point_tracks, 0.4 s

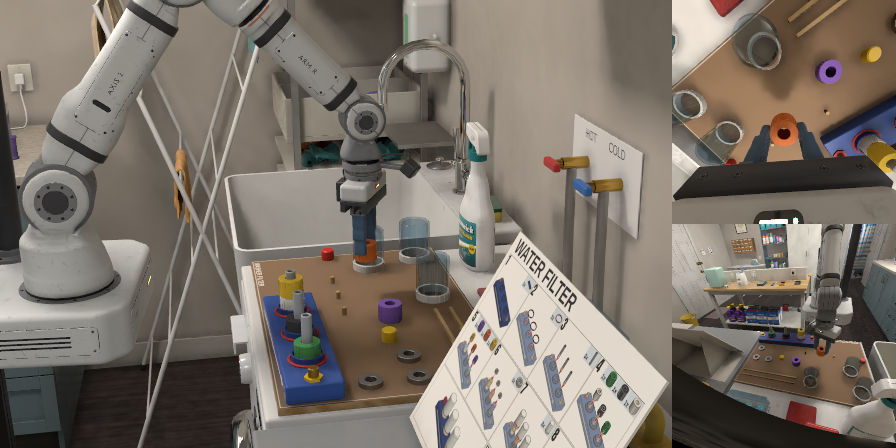R 50 34 1724, 3 94 33, -35 32 -88, 38. Base. Camera 708, -3 -94 -33
0: (362.4, 176.1, 1.684)
1: (369.3, 236.8, 1.749)
2: (358.6, 248.2, 1.699)
base: (0.000, 0.000, 0.000)

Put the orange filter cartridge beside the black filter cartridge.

0: (329.7, 163.5, 1.565)
1: (334.2, 232.9, 1.614)
2: (329.7, 237.2, 1.595)
